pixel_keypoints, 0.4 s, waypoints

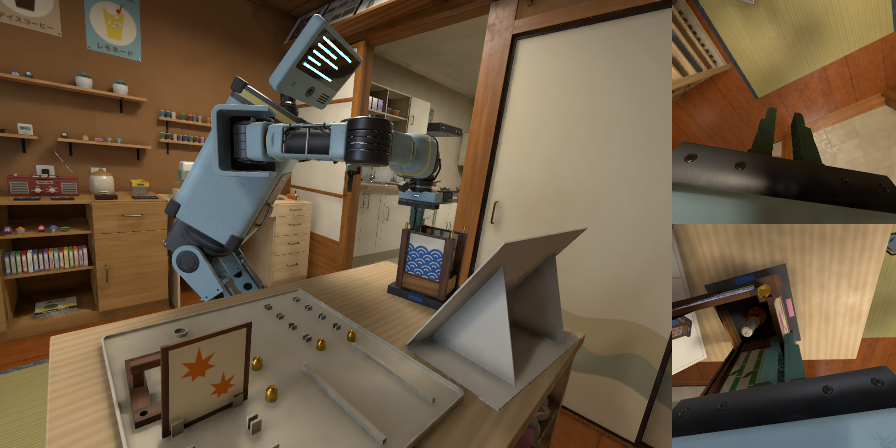R 237 20 922, -9 98 19, -80 -18 58, 4. L 67 -174 1523, -9 98 20, -3 -20 98, 20. Base. Camera 360, 9 -98 -19

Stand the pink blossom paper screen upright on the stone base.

R583449500584511495571506505 L515410500 B500500500
